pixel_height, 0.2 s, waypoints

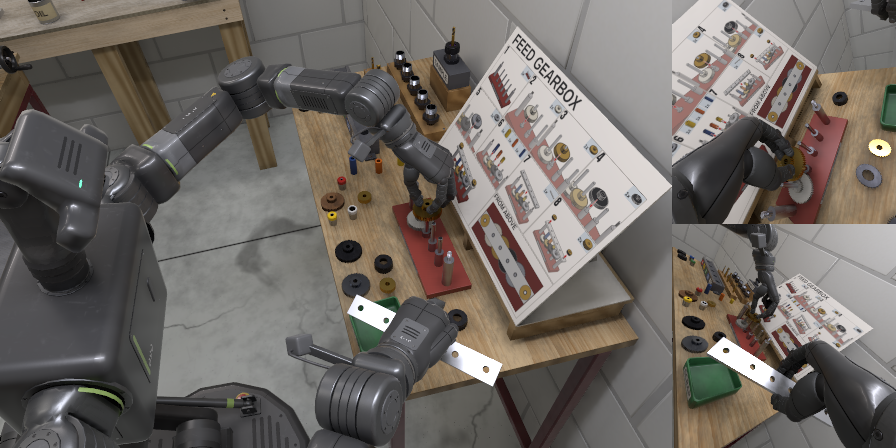R 54 644 352, 20 93 31, 51 -37 77, 26, tips 15 25 124, 23 66 126, 6 67 125, -10 43 56, -22 42 51. L 98 672 637, 0 100 0, -90 0 43, 10, tips 14 -33 125, 24 -57 125, 6 -61 126, -10 -43 56, -22 -42 51. Base. Camera 782, -8 74 66, 99 10 0

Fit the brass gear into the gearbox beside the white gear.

R419335138500500500485t503524492i498487496m500490496r500500500l500500500 L426203108500500500490t500485496i499505498m500509496r500500500l500500500 B500500500
